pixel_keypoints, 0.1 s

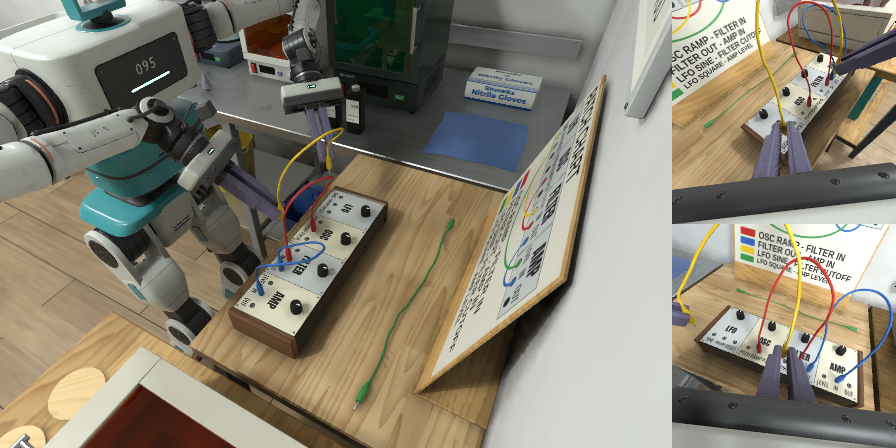R -114 -28 765, 77 57 28, -25 68 -69, 10. L -19 -145 882, 24 97 -9, -96 22 -17, 10. Base. Camera 657, -4 -72 -69

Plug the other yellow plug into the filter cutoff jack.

R391434519445487511442497521 L480336514489414515498411513
